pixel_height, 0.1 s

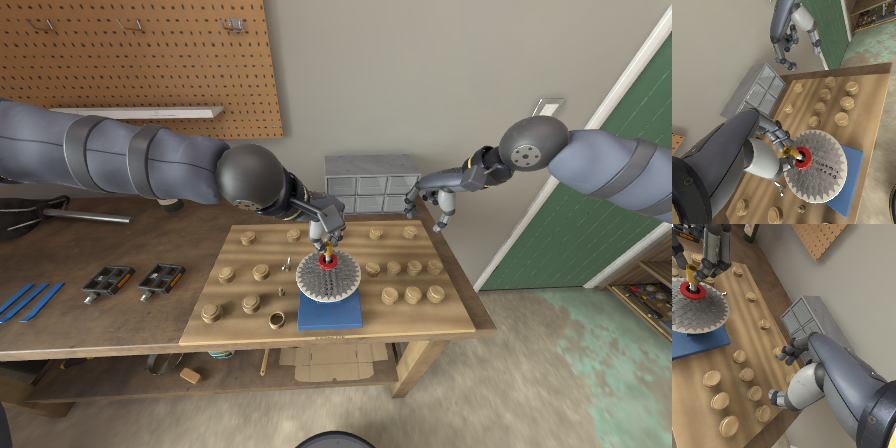R 195 317 381, 0 100 0, -62 0 79, 47, tips 15 15 124, 24 78 125, 7 78 125, -10 41 66, -21 39 59. L -16 319 309, 3 100 4, -60 4 -80, 11, tips 15 -32 124, 24 -57 125, 6 -57 125, -9 -41 60, -21 -41 54. Base. Camera 543, 0 66 75, 100 0 0

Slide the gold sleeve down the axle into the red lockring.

R424218226500500500499t500500500i500500500m500500500r500500500l500500499 L327243221500500500489t500496499i500501500m500503499r500500500l500500500 B500500500
